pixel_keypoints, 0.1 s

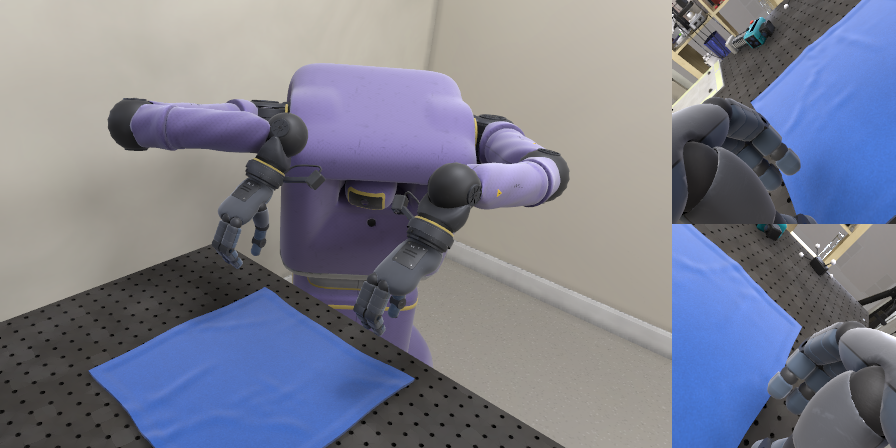R -148 46 893, -8 89 44, -66 28 -69, 31, tips 17 17 105, 26 64 107, 7 64 107. L 68 129 775, -10 89 44, 66 -27 70, 31, tips 17 -17 105, 26 -63 107, 7 -63 107. Camera 1277, 8 -89 -44

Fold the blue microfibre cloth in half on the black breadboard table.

R421435518432528519407544516t500499500i500500501m500500501 L576537476572640476553661479t500500500i500500501m500500501
